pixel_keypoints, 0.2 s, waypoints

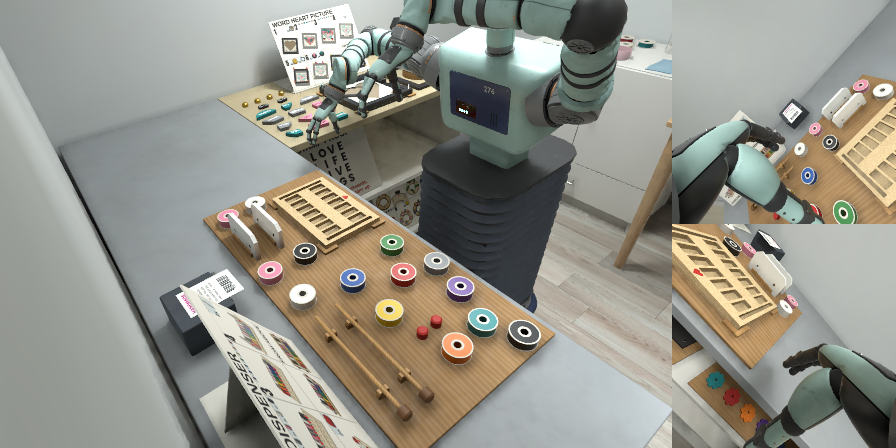R -33 -271 1338, 5 79 62, -79 41 -46, 81, tips 13 -10 103, 20 89 104, 5 89 105. L 92 -244 883, 6 78 62, 80 -41 44, 81, tips 13 10 103, 20 -89 104, 5 -89 105. Base. Camera 704, -6 -78 -62

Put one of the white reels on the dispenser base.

R481318495495366497470381492t500500500i500500500m500500500 L544229500562310500525331500t500500500i500500500m500500500 B500500500
